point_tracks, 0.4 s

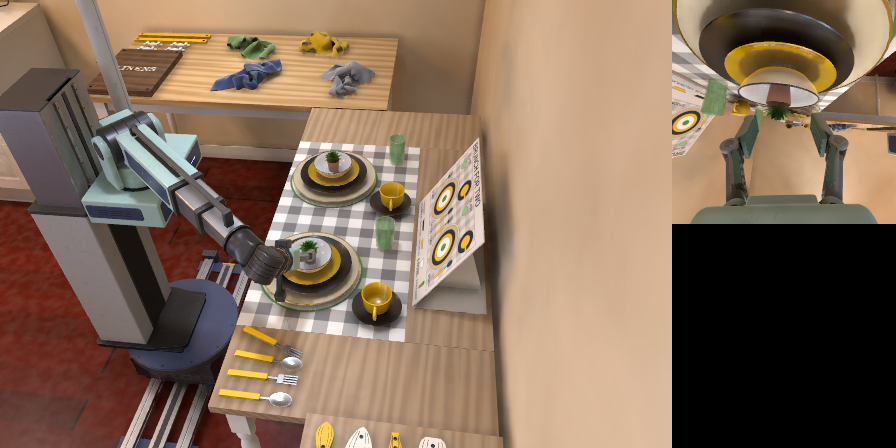R -101 79 1478, 27 -6 96, -96 -3 27, 64. Camera 1181, -4 -73 -68
0: (280.6, 258.3, 1.362)
1: (312.0, 253.4, 1.466)
2: (282.1, 252.2, 1.489)

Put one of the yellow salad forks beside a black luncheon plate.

0: (280.3, 254.2, 1.340)
1: (302.7, 256.4, 1.454)
2: (279.7, 261.0, 1.461)
